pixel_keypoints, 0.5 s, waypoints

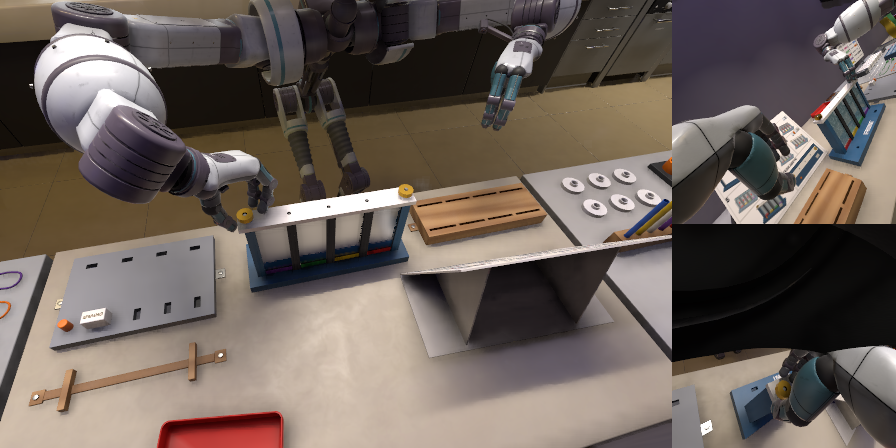R -170 -22 619, 1 62 78, 60 -63 49, 41, tips 21 27 153, 30 89 154, 6 89 155. L 341 -232 747, -18 89 42, 33 -35 88, 31, tips 21 -32 153, 30 -83 155, 6 -84 155. Camera 669, 2 -63 -78

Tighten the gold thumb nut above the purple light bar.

R391407497399496500414466499t500505500i500497500m500495499 L675253500652340500654342500t500500500i500500500m500500500
